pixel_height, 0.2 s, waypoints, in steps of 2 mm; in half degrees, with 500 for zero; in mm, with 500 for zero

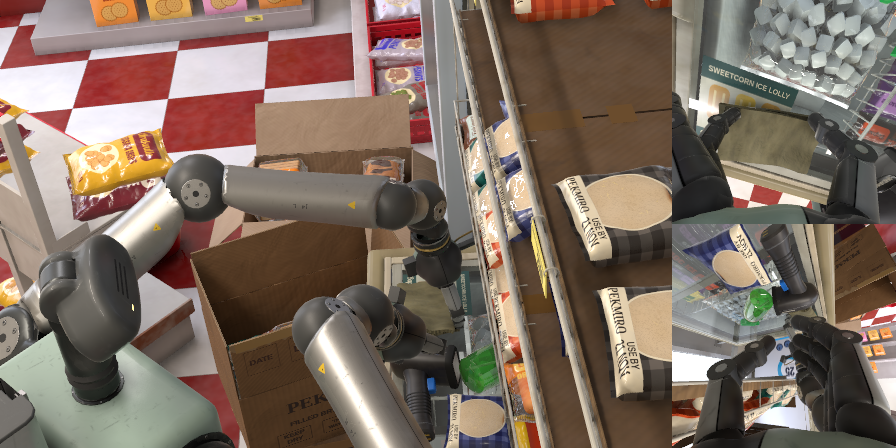R -15 1101 1126, 23 79 57, -93 0 37, 19, tips 0 -19 145, 23 17 147, 0 18 147, -23 17 147. L 52 1266 1379, 15 98 9, 23 5 -97, 77, tips 0 37 145, 23 -104 128, 0 -58 146, -23 -104 128. Camera 2109, -7 61 79, 99 11 0

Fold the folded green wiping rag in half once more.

R411343504500500500501t500499500i500500500m500500500r500500500 L451305420498500500503t500500500i500501500m500497500r500500500
